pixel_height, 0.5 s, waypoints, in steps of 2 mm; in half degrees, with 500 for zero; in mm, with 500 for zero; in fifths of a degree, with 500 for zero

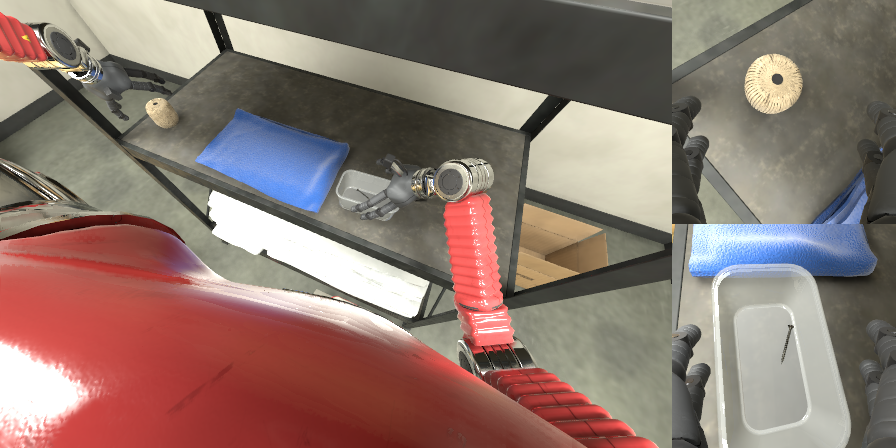R 95 498 355, -52 73 44, 47 -18 86, 126, tips 18 -74 147, 18 74 147, -18 74 146, -18 -74 146. L -562 438 630, -4 83 55, 88 -24 42, 126, tips 18 74 147, 18 -74 146, -18 -74 146, -18 74 146. Head 25 63. Camera 1427, 0 89 45, 100 0 0

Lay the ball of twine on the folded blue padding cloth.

R377179485500501500500i500501500m500501500r500499500 L142097491505507499500t500499501i500501501m500501501r500499501 E500500
